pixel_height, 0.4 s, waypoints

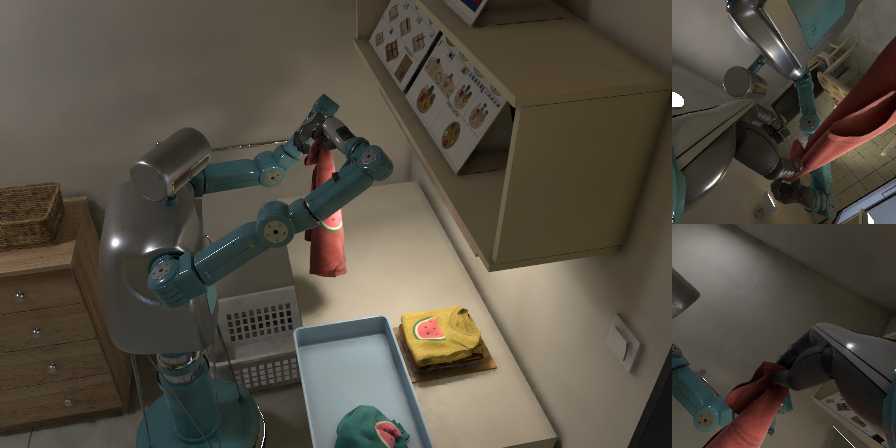R -66 774 1407, -46 57 68, -32 -82 47, 0, tips 15 38 125, 20 52 126, 5 51 125. L -82 870 1534, 38 0 -93, 93 0 38, 37, tips 15 -21 124, 21 -73 125, 4 -73 125. Base. Camera 1378, -2 60 80, 100 3 0

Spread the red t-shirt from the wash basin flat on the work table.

R319138604t501519493i499487495m500495497 L325152512500501500499t500501500i500500500m500500500 B500499500
